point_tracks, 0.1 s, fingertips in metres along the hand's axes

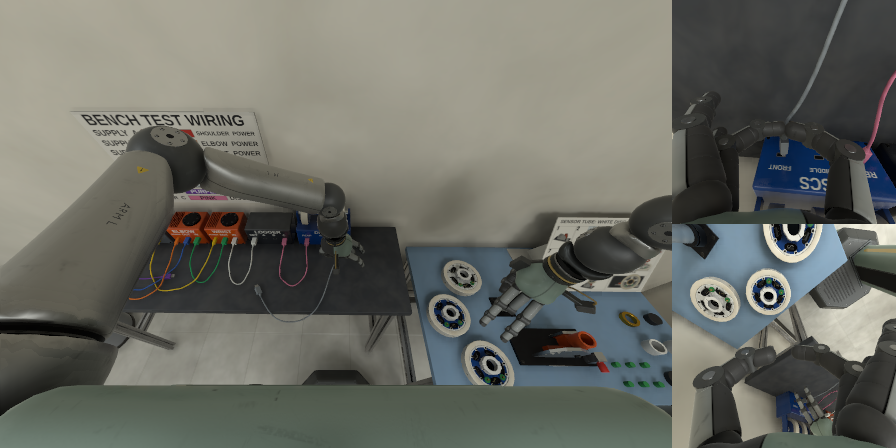R 402 176 550, -17 58 80, -59 59 -55, 15, tips 0 -17 129, 23 103 129, 0 16 131, -23 99 133. L 10 109 751, 8 49 87, -99 -3 11, 0, tips 0 9 129, 23 -77 145, 0 -5 131, -23 -78 145. Base. Head 0 51. Camera 703, 0 -63 -78
0: (543.6, 275.9, 0.454)
1: (500.3, 289.3, 0.559)
2: (497.6, 300.4, 0.540)
3 thumb: (0.000, -0.017, 0.129)
4 index: (0.023, 0.103, 0.129)
5 middle: (0.000, 0.016, 0.131)
6 ring: (-0.023, 0.099, 0.133)
10: (335.2, 240.6, 0.646)
11: (335.1, 255.5, 0.752)
12: (341.0, 255.7, 0.750)
13 thumb: (0.000, 0.009, 0.129)
14 index: (0.023, -0.077, 0.145)
15 middle: (0.000, -0.005, 0.131)
16 ring: (-0.023, -0.078, 0.145)
base: (0.000, 0.000, 0.000)
head: (0.002, 0.890)

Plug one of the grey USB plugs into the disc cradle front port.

0: (543.5, 276.0, 0.454)
1: (500.2, 289.3, 0.560)
2: (497.5, 300.5, 0.540)
3 thumb: (0.000, -0.018, 0.129)
5 middle: (0.000, 0.016, 0.130)
6 ring: (-0.023, 0.103, 0.129)
10: (337.0, 240.6, 0.660)
11: (336.6, 255.2, 0.765)
12: (342.4, 255.1, 0.764)
13 thumb: (0.000, -0.001, 0.122)
14 index: (0.023, -0.078, 0.145)
15 middle: (0.000, 0.011, 0.120)
head: (0.003, 0.888)
